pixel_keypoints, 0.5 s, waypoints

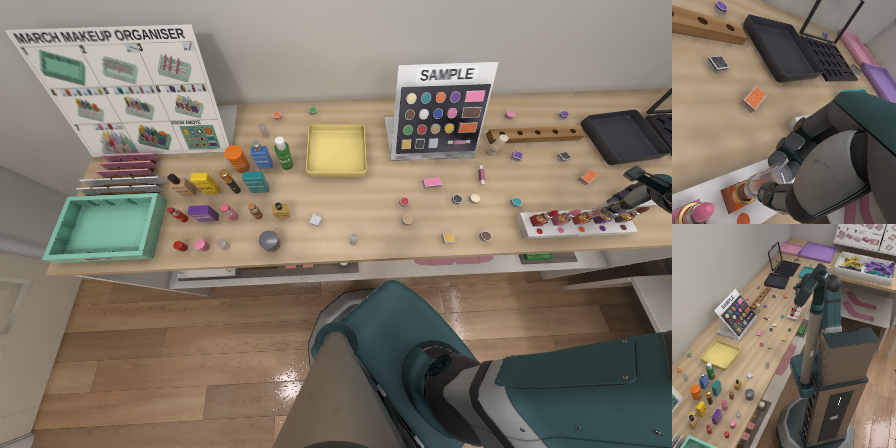R 640 -42 548, -1 35 94, 81 -55 22, 14, tips 15 32 124, 21 62 125, 4 60 125. Base. Head 52 69. Camera 606, 0 -36 -93

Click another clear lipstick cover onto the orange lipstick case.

R841434513768477513773471507t500514496i499491497m500494498 B500500500
